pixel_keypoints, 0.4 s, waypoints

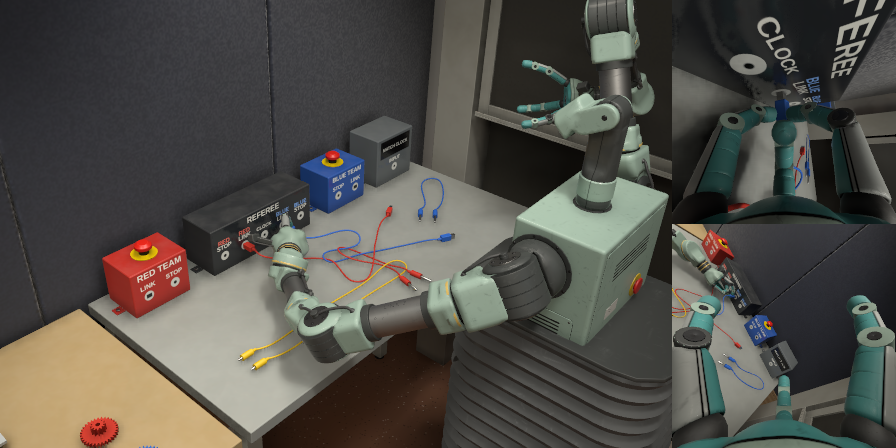R 445 -292 1694, -99 -2 16, 12 -80 59, 142, tips 0 -82 147, 71 41 147, -71 41 147. L -115 13 1840, -4 -37 93, -22 -90 -37, 15, tips 0 11 139, 8 -12 145, 18 11 96. Base. Camera 1027, 1 -85 -53

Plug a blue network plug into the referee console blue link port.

R740313500 L450533503450499505453509502t500494496i493512495m500500500 B500500500
